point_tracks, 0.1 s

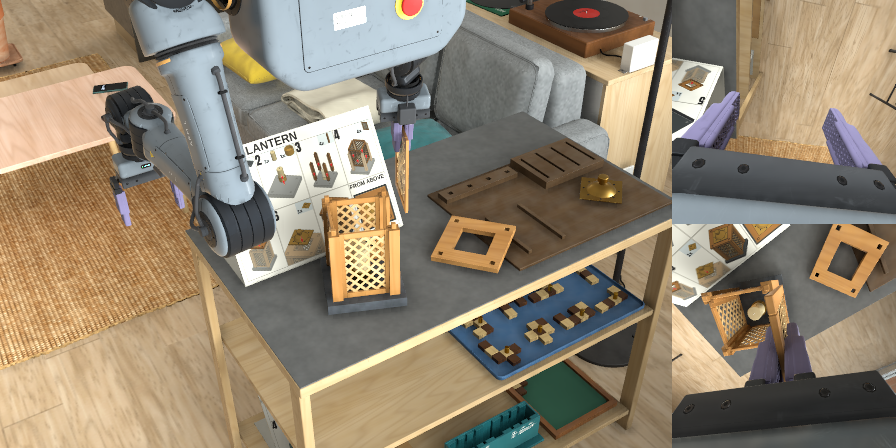R 130 -161 1574, 2 72 70, 99 -11 8, 10. L -345 -29 1497, 5 81 58, -87 32 -36, 94. Base. Camera 1966, -5 -81 -59
0: (402.5, 91.4, 1.490)
1: (393.0, 142.6, 1.572)
2: (407.8, 141.0, 1.575)
10: (139.4, 152.6, 1.427)
11: (122.4, 217.1, 1.476)
12: (180.4, 198.2, 1.518)
base: (0.000, 0.000, 0.000)

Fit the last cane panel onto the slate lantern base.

0: (390.5, 96.0, 1.486)
1: (382.8, 147.2, 1.568)
2: (396.1, 145.8, 1.570)
10: (139.2, 152.8, 1.427)
11: (122.4, 217.2, 1.476)
12: (180.4, 198.3, 1.518)
